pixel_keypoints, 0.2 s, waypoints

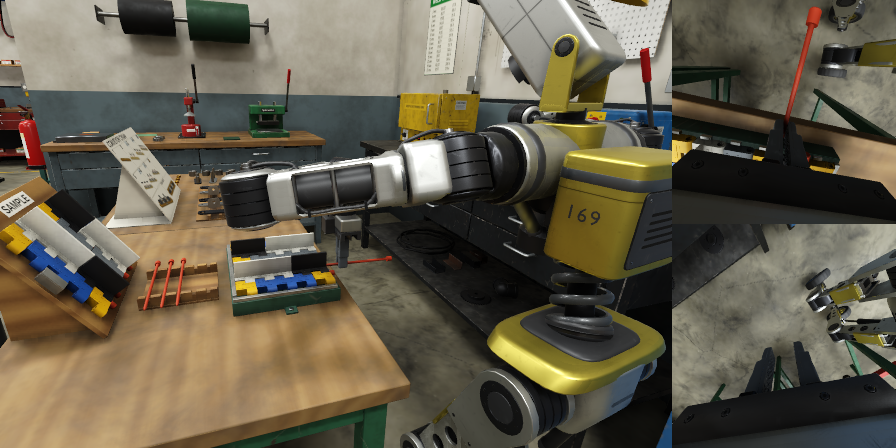R 460 -67 976, -2 94 34, 2 34 -94, 28. L 13 87 855, -2 94 34, 31 33 -89, 4. Base. Camera 412, 2 -94 -34

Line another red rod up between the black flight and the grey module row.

R680393499667457499676465499 L500482495499557499498553492 B500500500
